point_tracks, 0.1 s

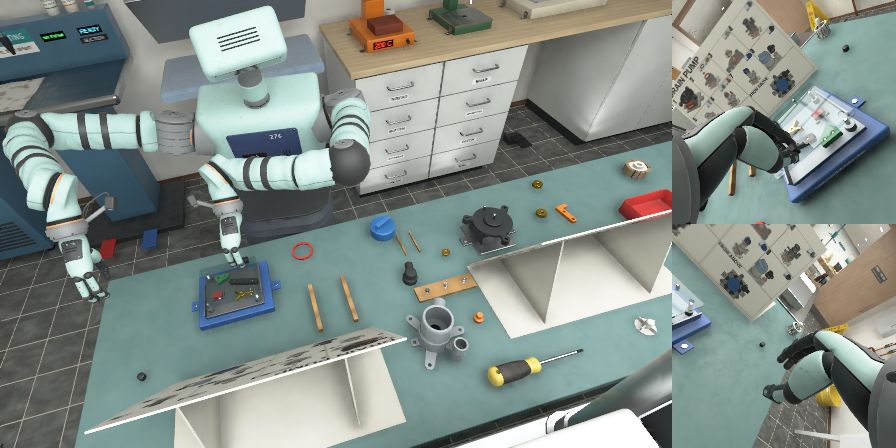R -470 124 732, 8 67 74, 25 70 -66, 35, tips 12 16 105, 18 63 105, 3 63 106. L -231 86 841, 5 72 69, -26 -66 71, 6, tips 12 -29 104, 18 -47 106, 2 -47 105. Base. Camera 738, -8 -67 -74
0: (66.4, 247.3, 0.643)
1: (105.9, 273.0, 0.750)
2: (101.2, 295.2, 0.714)
3: (0.012, 0.016, 0.105)
4: (0.018, 0.063, 0.105)
5: (0.003, 0.063, 0.106)
10: (222.0, 222.8, 0.758)
11: (235.6, 256.1, 0.850)
12: (236.3, 264.0, 0.832)
13: (0.012, -0.029, 0.104)
14: (0.018, -0.047, 0.106)
15: (0.002, -0.047, 0.105)
base: (0.000, 0.000, 0.000)

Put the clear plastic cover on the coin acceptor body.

0: (66.3, 247.3, 0.643)
1: (105.8, 273.0, 0.750)
2: (101.1, 295.2, 0.714)
3: (0.013, 0.015, 0.105)
5: (0.003, 0.064, 0.106)
10: (222.0, 223.4, 0.760)
11: (235.8, 257.3, 0.849)
12: (236.3, 263.6, 0.835)
13: (0.015, -0.061, 0.087)
14: (0.016, -0.023, 0.093)
15: (0.004, -0.036, 0.099)
